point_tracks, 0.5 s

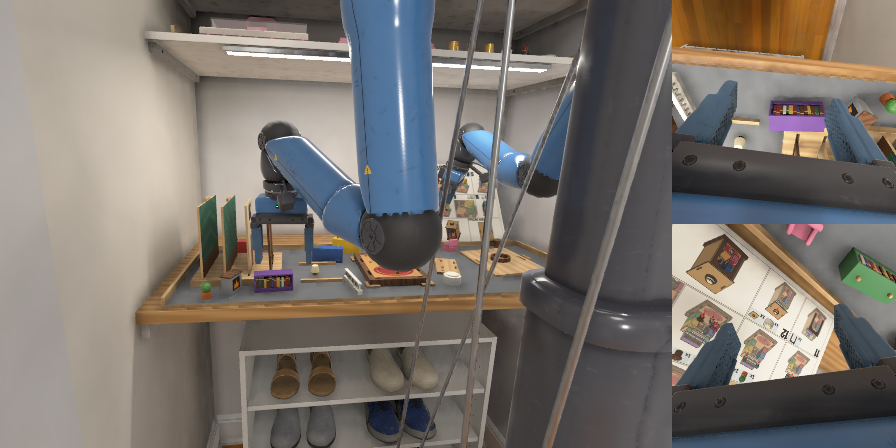R 338 -63 1121, -22 84 50, -52 33 -79, 94. L -104 64 705, -1 96 29, -100 0 -4, 88. Base. Camera 328, 2 -98 -22
0: (456.3, 168.2, 1.061)
1: (446.6, 198.1, 1.166)
2: (436.3, 208.3, 1.076)
10: (281.1, 196.0, 0.670)
11: (255.7, 255.0, 0.703)
12: (310.1, 255.0, 0.707)
base: (0.000, 0.000, 0.000)

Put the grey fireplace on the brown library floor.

0: (454.6, 170.0, 1.056)
1: (441.4, 201.8, 1.153)
2: (442.5, 212.4, 1.055)
10: (266.4, 196.9, 0.690)
11: (243.5, 253.4, 0.726)
12: (294.0, 254.7, 0.724)
